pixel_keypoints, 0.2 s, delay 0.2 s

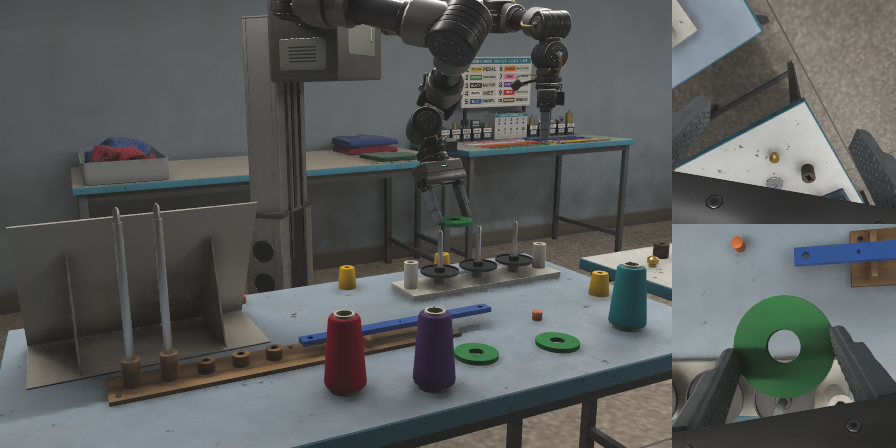R 251 -19 1379, 27 95 -17, -84 14 -53, 71. L 574 -248 1752, 2 97 22, 35 -21 91, 110. Camera 485, -2 -98 -22

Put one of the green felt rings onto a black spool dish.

R588405553616474549587481556 L709298500708361500705367500
